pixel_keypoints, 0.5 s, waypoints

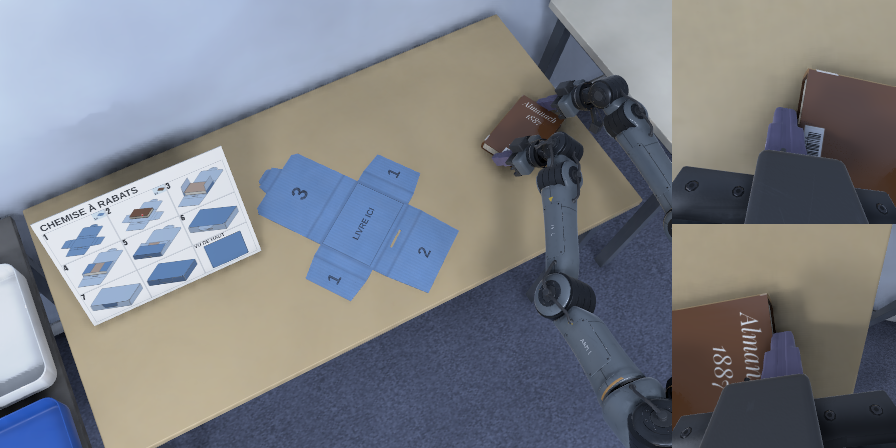R 548 -316 1800, -48 -1 88, 62 -71 33, 0. L 415 -165 1732, -49 1 87, 61 -71 35, 0. Base. Camera 1520, 0 -43 -90

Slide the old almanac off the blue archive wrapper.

R754298489715313490719306490 L703396481669397482665405482 B500500500
